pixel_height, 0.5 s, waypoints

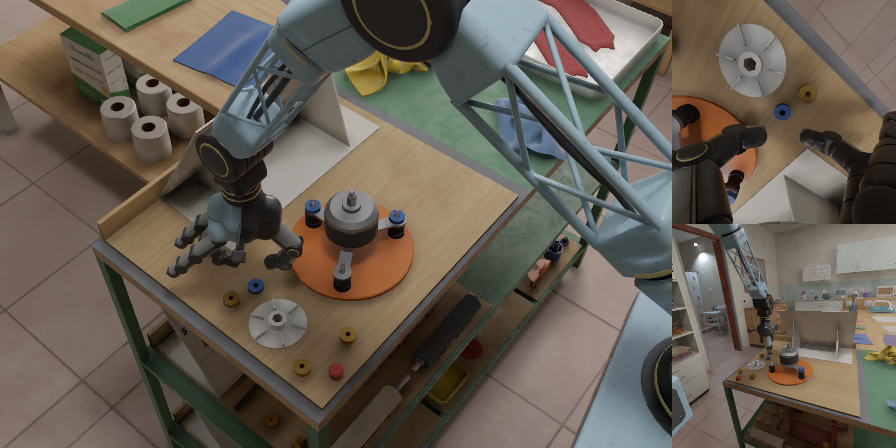R -140 1040 785, 1 100 0, -100 1 7, 39, tips 0 -33 158, 30 124 157, 0 30 160, -30 123 158. Camera 1102, 0 77 64, 100 0 0

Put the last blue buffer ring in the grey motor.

R250269059500504501501t500500501i500500500m500500500r500500500
